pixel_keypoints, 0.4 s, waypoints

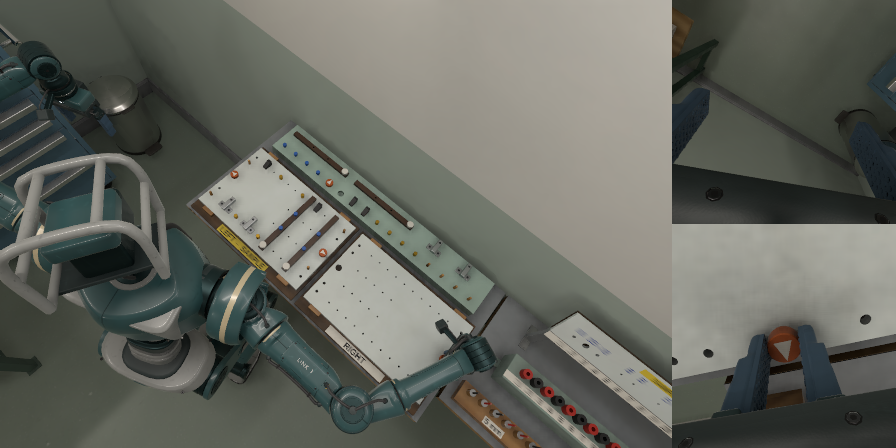R 295 366 1005, -8 39 92, 67 -66 34, 24. L -653 -268 986, -9 39 91, -94 -35 6, 110. Base. Camera 1047, 9 -39 -91

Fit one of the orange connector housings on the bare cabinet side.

R623695509603704512608695504 L229300500 B500500500
